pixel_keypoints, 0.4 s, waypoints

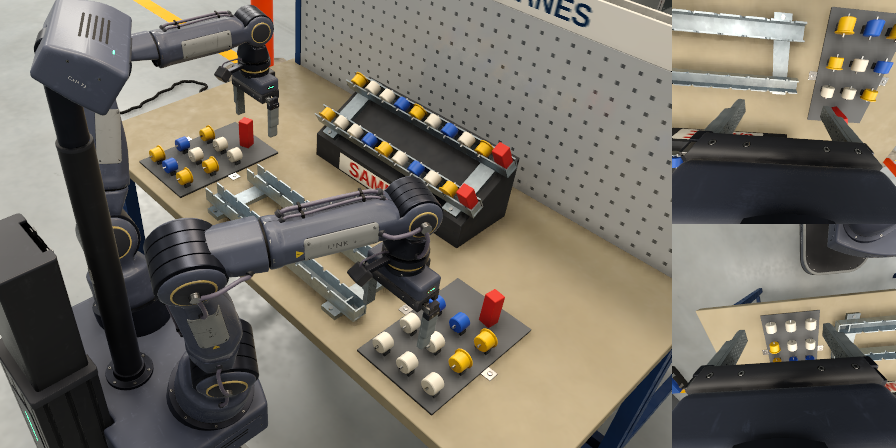R 95 148 1084, -4 76 65, -67 -50 55, 110. L -180 -236 1542, -5 76 64, -67 -50 55, 110. Base. Camera 1025, 4 -76 -65

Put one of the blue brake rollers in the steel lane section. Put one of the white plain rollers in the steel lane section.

R580581529591684538551635517 L391287521383344512405369527 B500500500
